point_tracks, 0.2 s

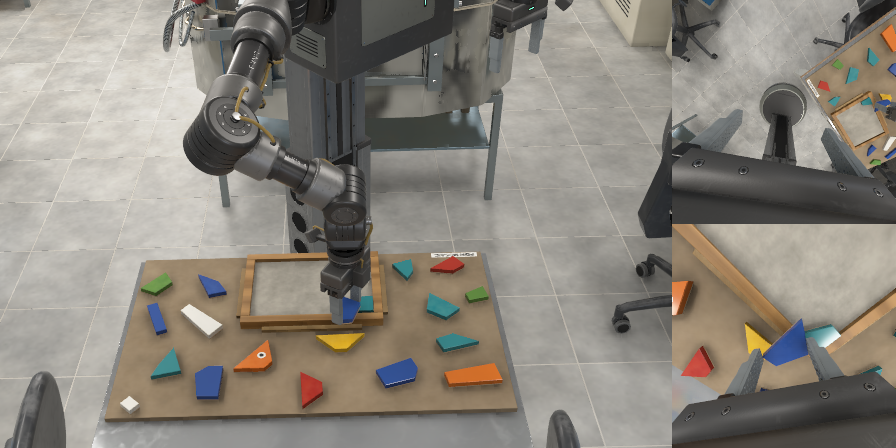R 21 160 1590, 2 80 60, 51 -53 68, 61. L 354 -332 1621, 2 79 61, -75 42 -51, 110. Base. Camera 1172, -2 -79 -61
0: (344.8, 258.0, 1.517)
1: (335.0, 318.3, 1.562)
2: (355.9, 293.4, 1.617)
10: (520.9, -3.2, 1.547)
11: (492.6, 65.6, 1.587)
12: (534.5, 45.0, 1.654)
base: (0.000, 0.000, 0.000)

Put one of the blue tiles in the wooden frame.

0: (343.9, 245.7, 1.554)
1: (334.6, 302.8, 1.605)
2: (355.4, 282.7, 1.650)
10: (521.2, -3.1, 1.547)
11: (492.8, 65.7, 1.587)
12: (534.7, 45.1, 1.654)
